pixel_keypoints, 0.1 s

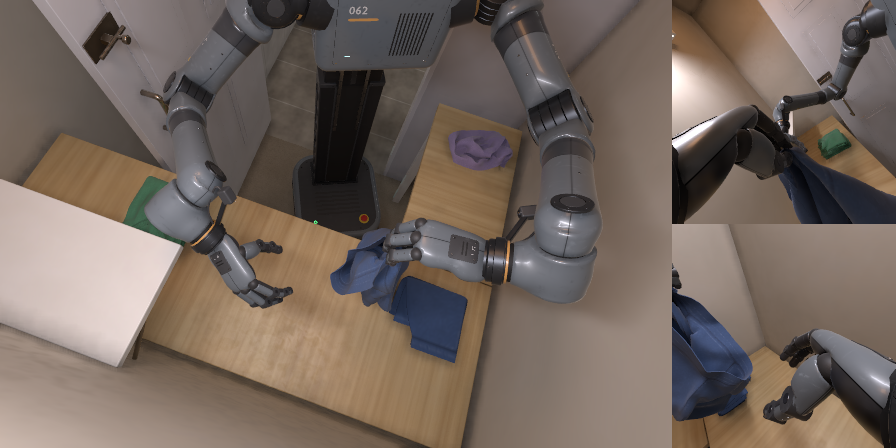R -110 91 700, 64 13 76, 19 93 -32, 68, tips 17 4 124, 27 89 125, 6 89 124, -16 89 121. L 103 35 586, -53 17 83, 81 38 44, 0, tips 17 -43 121, 24 -57 125, 6 -56 124, -13 -51 121. Base. Camera 1887, 8 -33 -94

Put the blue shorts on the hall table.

R399560499448536498455593501t500509500i500494500m500497500r500495500 L621514499567534501556526498t502486494i499512495m500505497r500500500 B500500500
